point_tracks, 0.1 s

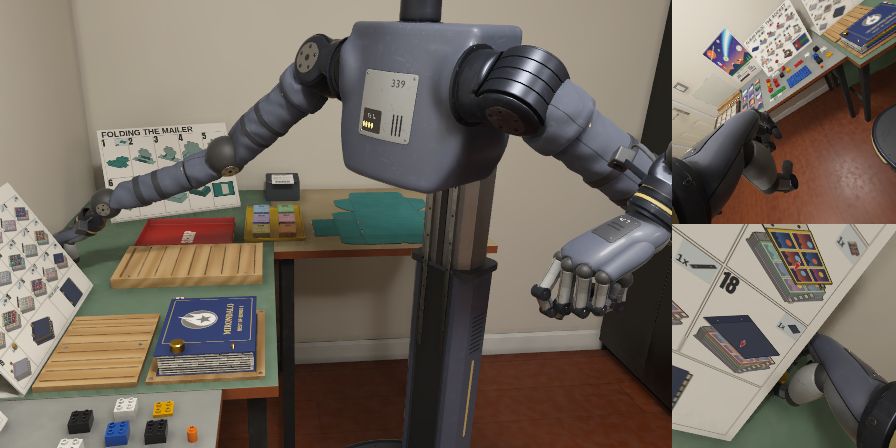R -675 124 1382, -14 93 34, -99 -13 -6, 19, tips 15 30 124, 24 64 125, 6 65 125, -10 40 65, -21 39 58. L 282 112 656, -2 94 35, 98 -5 20, 22, tips 16 -21 107, 17 -73 108, 6 -44 74, -10 -40 66, -21 -39 60. Base. Camera 631, 2 -94 -35
0: (58.5, 228.4, 1.341)
1: (67.9, 274.7, 1.383)
2: (51.5, 272.7, 1.381)
3: (0.015, 0.030, 0.124)
4: (0.024, 0.064, 0.125)
5: (0.006, 0.065, 0.125)
6: (-0.010, 0.040, 0.065)
7: (-0.021, 0.039, 0.058)
10: (596.0, 222.4, 0.614)
11: (592.9, 317.4, 0.660)
12: (560.7, 320.6, 0.652)
13: (0.016, -0.021, 0.107)
14: (0.017, -0.073, 0.108)
15: (0.006, -0.044, 0.074)
16: (-0.010, -0.040, 0.066)
17: (-0.021, -0.039, 0.060)
base: (0.000, 0.000, 0.000)

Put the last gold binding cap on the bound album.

0: (58.1, 226.1, 1.339)
1: (63.8, 272.1, 1.381)
2: (54.8, 271.0, 1.379)
3: (0.017, 0.056, 0.114)
4: (0.022, 0.050, 0.120)
5: (0.005, 0.051, 0.120)
6: (-0.010, 0.040, 0.063)
7: (-0.020, 0.040, 0.055)
10: (595.8, 222.4, 0.614)
11: (592.8, 317.4, 0.660)
12: (560.7, 320.6, 0.652)
16: (-0.010, -0.040, 0.065)
